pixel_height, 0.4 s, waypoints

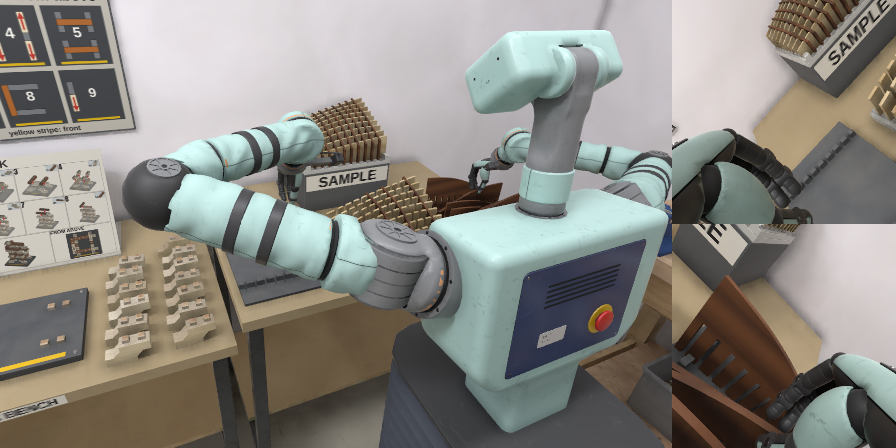R 442 548 1132, -2 100 3, -35 -4 94, 13, tips 13 27 105, 18 52 106, 3 52 106. L -82 437 813, 0 100 1, 40 1 -92, 12, tips 13 -27 105, 18 -51 105, 3 -52 105. Base. Camera 658, 2 52 85, 100 -4 0

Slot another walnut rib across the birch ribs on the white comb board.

R475189103500500500499t500500500i500499500m500500500 L289198221500500500501t500500500m500500500 B500500500
